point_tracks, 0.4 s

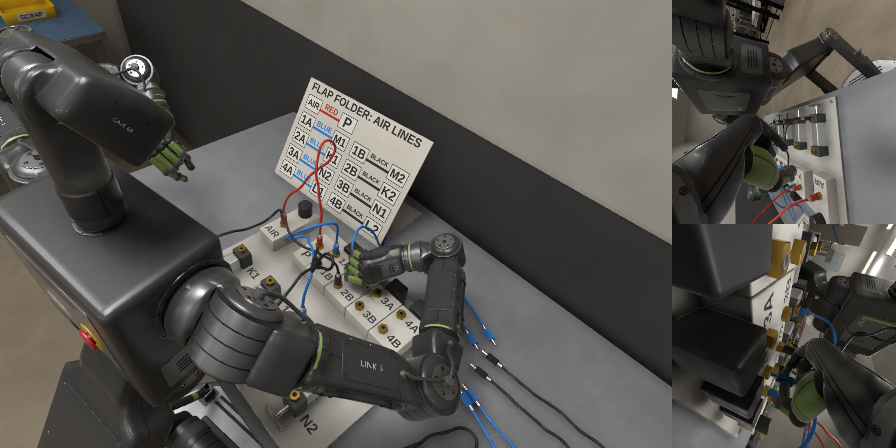R 35 87 977, -61 -18 78, -74 47 -47, 1, tips 15 35 106, 18 57 108, 6 45 63, -10 43 55, -22 42 50. L -335 -118 954, 56 63 53, 13 -70 70, 13, tips 15 -27 124, 15 -67 125, 6 -44 74, -10 -41 66, -21 -39 60. Base. Camera 826, 6 -70 -71
0: (387.1, 275.4, 0.884)
1: (353.7, 258.8, 0.982)
2: (347.0, 263.5, 0.972)
3: (0.015, 0.035, 0.106)
4: (0.018, 0.057, 0.108)
5: (0.006, 0.045, 0.063)
6: (-0.010, 0.043, 0.055)
7: (-0.022, 0.042, 0.050)
10: (141.6, 129.8, 0.891)
11: (187.5, 165.6, 0.966)
12: (181.9, 174.7, 0.943)
13: (0.015, -0.027, 0.124)
14: (0.015, -0.067, 0.125)
15: (0.006, -0.044, 0.074)
16: (-0.010, -0.041, 0.066)
17: (-0.021, -0.039, 0.060)
base: (0.000, 0.000, 0.000)

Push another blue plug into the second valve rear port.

0: (389.3, 277.4, 0.885)
1: (355.4, 261.2, 0.983)
2: (349.0, 265.7, 0.974)
3: (0.020, 0.052, 0.097)
4: (0.022, 0.040, 0.097)
5: (0.007, 0.045, 0.063)
7: (-0.022, 0.042, 0.051)
10: (141.9, 129.7, 0.891)
11: (187.7, 165.5, 0.966)
12: (182.2, 174.6, 0.943)
13: (0.014, -0.027, 0.124)
14: (0.015, -0.066, 0.125)
